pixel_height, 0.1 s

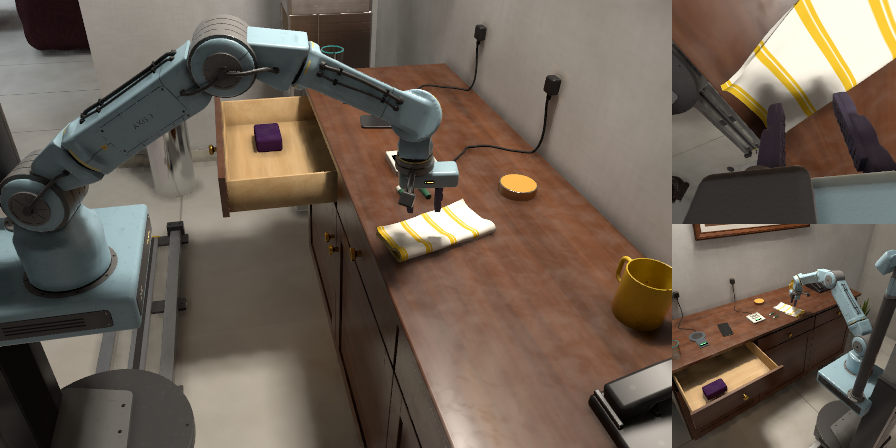R 152 584 896, 7 99 9, 100 -7 -3, 40. Base. Camera 815, 0 57 82, 100 -1 0

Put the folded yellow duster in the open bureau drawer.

R405209229496482502500 B500500500
